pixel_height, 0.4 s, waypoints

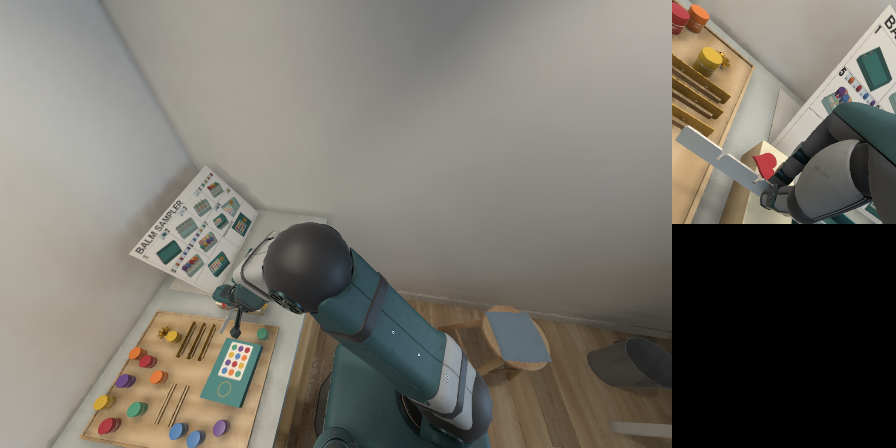R -328 722 255, -8 99 10, -92 -11 37, 0, tips 15 39 125, 17 52 126, 6 44 68. Base. Head 9 51. Camera 815, 0 78 63, 100 0 0

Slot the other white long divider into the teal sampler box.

R233303093500500500501t501504498i501496499m500500500 B612500500
